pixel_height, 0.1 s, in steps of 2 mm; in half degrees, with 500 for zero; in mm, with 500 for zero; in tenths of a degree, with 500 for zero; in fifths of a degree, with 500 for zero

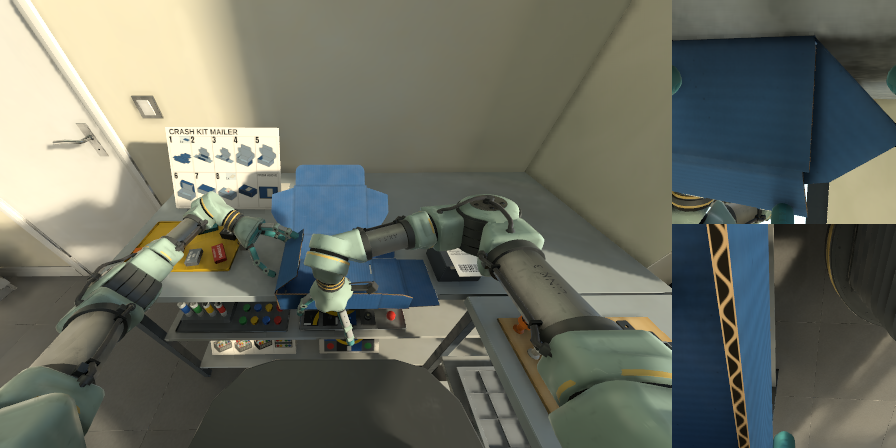R -8 551 278, 2 100 6, -48 6 -87, 142, tips 0 -83 146, 71 41 147, -71 41 146. L -146 497 435, 86 45 -26, 1 49 87, 134, tips 0 74 146, 64 -37 147, -66 -39 147. Base. Head 0 42. Camera 1410, 0 67 74, 100 0 0

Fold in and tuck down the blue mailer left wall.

R332314424491501503492t500521506i500500500m500499500 L287250455502499500455t500480503i474515503m526516504 B500500500
